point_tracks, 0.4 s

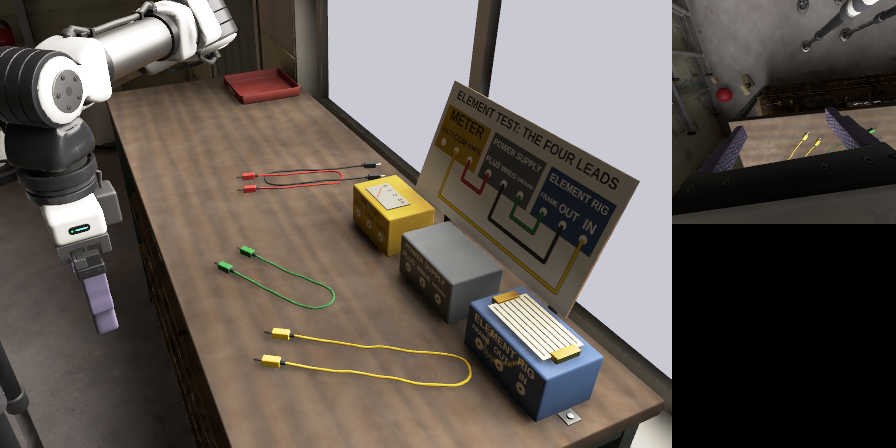R -262 69 648, 0 84 54, -52 -46 72, 110. Base. Camera 671, 0 -84 -54
0: (62.8, 189.5, 0.583)
1: (105.4, 321.9, 0.601)
2: (77.7, 256.6, 0.694)
base: (0.000, 0.000, 0.000)

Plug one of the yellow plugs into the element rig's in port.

0: (61.9, 189.8, 0.582)
1: (104.6, 322.3, 0.600)
2: (77.0, 256.9, 0.694)
base: (0.037, -0.006, 0.000)
